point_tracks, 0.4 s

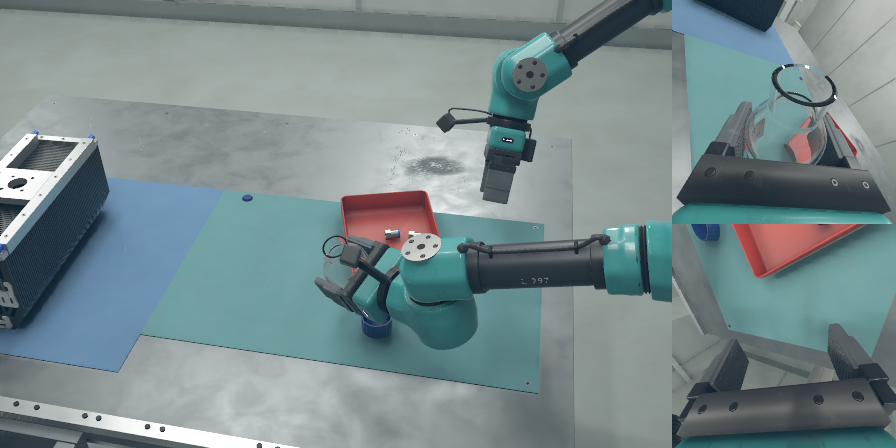R 258 -55 1289, -17 97 19, 14 -17 98, 94. L 10 63 1152, -67 -25 69, 59 -76 29, 69. Camera 881, -4 -79 -61
0: (509.0, 116.7, 1.266)
1: (495.3, 194.2, 1.234)
2: (491.4, 185.4, 1.345)
10: (402.4, 292.1, 1.068)
11: (359.7, 243.0, 1.165)
12: (324.0, 290.2, 1.139)

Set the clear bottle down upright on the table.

0: (496.7, 147.7, 1.285)
1: (481.3, 227.7, 1.298)
2: (469.5, 193.8, 1.395)
10: (387.4, 311.9, 1.094)
11: (339.3, 276.7, 1.193)
12: (305.5, 306.3, 1.145)
